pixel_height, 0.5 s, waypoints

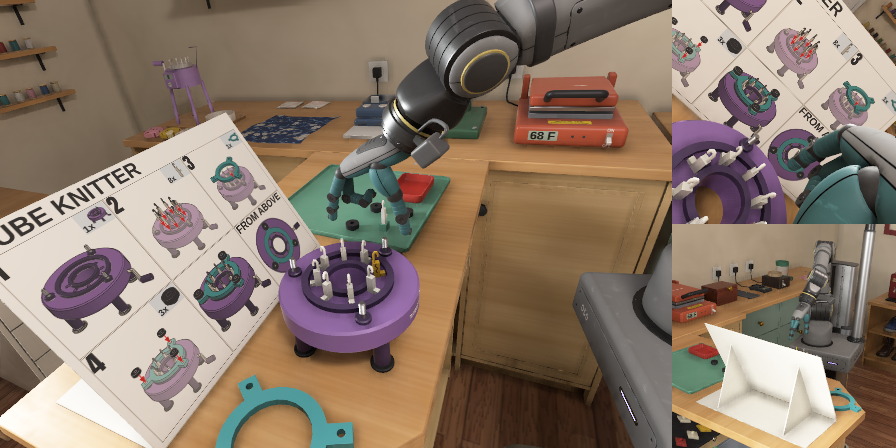R 12 243 402, 0 100 0, -87 0 49, 60, tips 12 -10 103, 13 88 104, 5 36 66. Base. Camera 425, -6 52 85, 99 11 0

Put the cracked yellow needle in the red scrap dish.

R367221179500494500476t500517502i500483502m500501497 B500500500
